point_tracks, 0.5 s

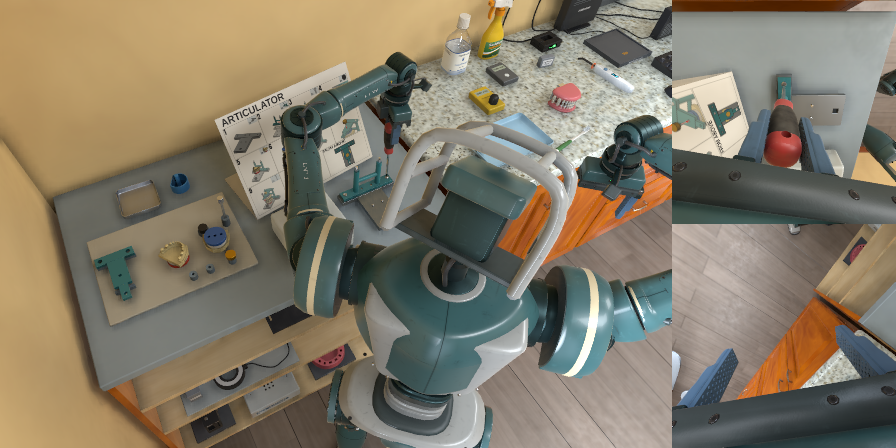R 551 -38 1071, -1 60 80, -97 -20 15, 110. L 150 -239 1326, -1 60 80, 26 78 -58, 31. Base. Camera 1119, 1 -60 -80
0: (614.9, 167.2, 0.975)
1: (621.1, 211.4, 1.062)
2: (558.4, 199.5, 1.081)
10: (395.5, 98.0, 1.230)
11: (394.0, 140.3, 1.312)
12: (387.8, 127.4, 1.341)
base: (0.000, 0.000, 0.000)

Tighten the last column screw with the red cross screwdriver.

0: (614.8, 167.2, 0.975)
1: (621.0, 211.5, 1.062)
2: (558.3, 199.5, 1.081)
10: (395.6, 97.6, 1.230)
11: (398.9, 134.1, 1.325)
12: (383.3, 132.7, 1.328)
